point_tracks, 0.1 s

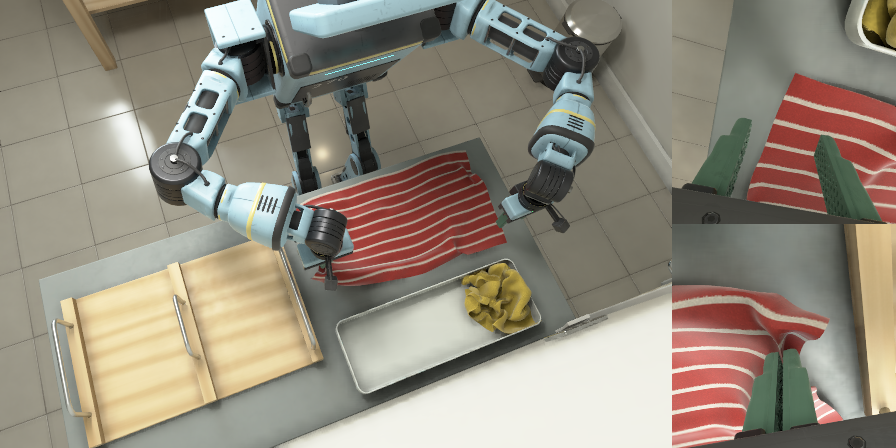R -26 87 1166, -4 35 94, -93 32 -16, 2. L 424 -14 1226, -4 35 94, -92 36 -18, 50. Base. Camera 1205, 4 -35 -94
0: (324.5, 244.7, 1.054)
1: (328.0, 259.3, 1.168)
2: (319.0, 262.5, 1.165)
10: (530.8, 197.5, 1.114)
11: (498.2, 222.4, 1.220)
12: (523.1, 212.0, 1.232)
base: (0.000, 0.000, 0.000)

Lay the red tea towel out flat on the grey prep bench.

0: (324.9, 244.5, 1.050)
1: (328.5, 259.1, 1.164)
2: (319.3, 262.3, 1.160)
10: (530.9, 197.5, 1.113)
11: (498.2, 222.4, 1.220)
12: (523.1, 212.0, 1.232)
